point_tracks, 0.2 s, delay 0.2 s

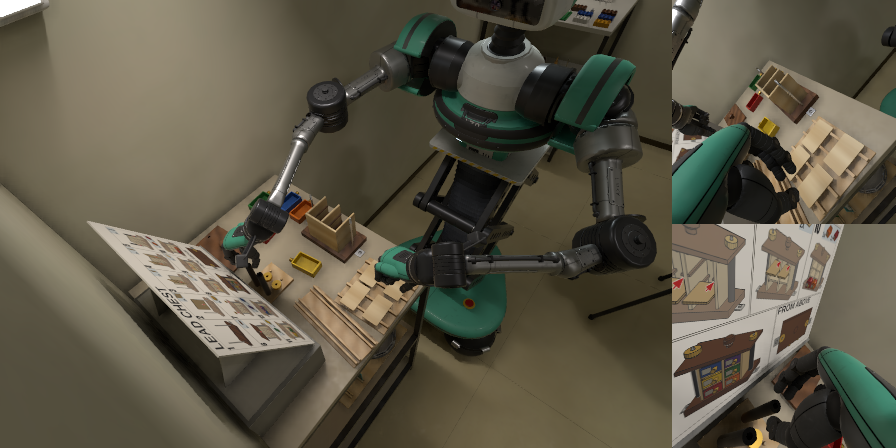R -222 96 919, 9 62 78, -94 -20 27, 26, tips 15 27 124, 23 68 125, 7 68 125, -10 40 66, -21 39 59. L 135 127 794, 2 67 74, 58 60 -55, 13, tips 15 -33 124, 24 -61 125, 7 -61 125, -10 -40 66, -21 -39 60. Base. Camera 1672, -9 -62 -78
0: (231.1, 232.6, 0.826)
1: (254.2, 263.6, 0.913)
2: (238.0, 259.5, 0.925)
3: (0.015, 0.027, 0.124)
4: (0.023, 0.068, 0.125)
5: (0.007, 0.068, 0.125)
6: (-0.010, 0.040, 0.066)
7: (-0.021, 0.039, 0.059)
10: (404.3, 247.3, 0.705)
11: (403.1, 287.2, 0.785)
12: (392.7, 276.6, 0.803)
13: (0.015, -0.033, 0.124)
14: (0.024, -0.061, 0.125)
15: (0.007, -0.061, 0.125)
16: (-0.010, -0.040, 0.066)
17: (-0.021, -0.039, 0.060)
base: (0.000, 0.000, 0.000)

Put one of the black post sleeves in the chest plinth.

0: (232.6, 235.9, 0.837)
1: (253.6, 265.8, 0.925)
2: (240.9, 262.6, 0.935)
3: (0.016, 0.031, 0.123)
4: (0.023, 0.065, 0.125)
5: (0.006, 0.065, 0.125)
6: (-0.010, 0.040, 0.065)
